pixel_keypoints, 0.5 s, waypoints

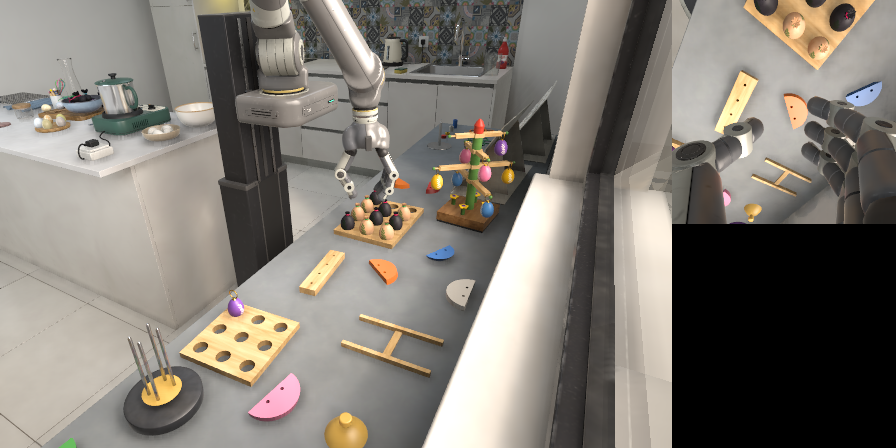R 78 -88 1075, 5 89 46, 100 -7 3, 47, tips 0 -36 176, 30 34 178, 0 34 178, -30 34 178. Base. Camera 1451, -3 -88 -48

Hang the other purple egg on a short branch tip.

R467428414456498427487501411t500500500i500500500m500500500r500500500 B500500500
